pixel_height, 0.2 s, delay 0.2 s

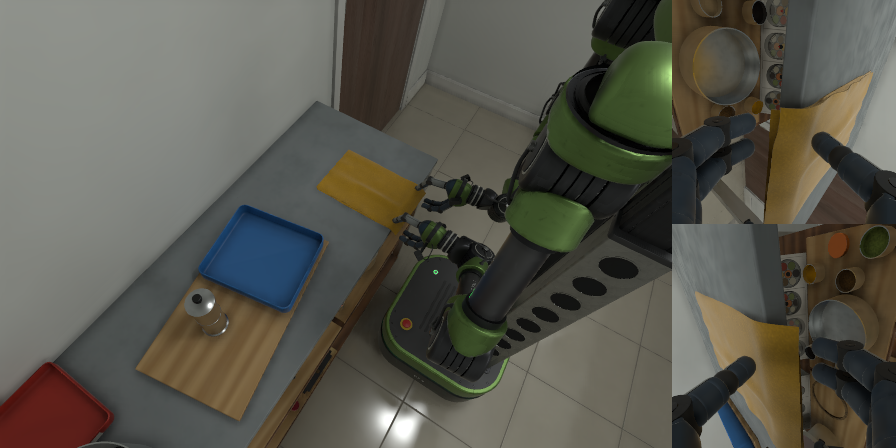R 313 974 704, -72 61 33, 52 79 -34, 45, tips 0 -32 145, 12 30 146, -12 30 146. L 233 975 584, -59 61 53, -51 -79 34, 45, tips 0 31 145, 12 -31 146, -12 -31 147. Base. Camera 978, 3 85 52, 100 -4 0

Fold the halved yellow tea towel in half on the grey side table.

R418193002500500500501t500500500i500500500m500500500 L395225002t500501499i500500500m500501500 B500500500
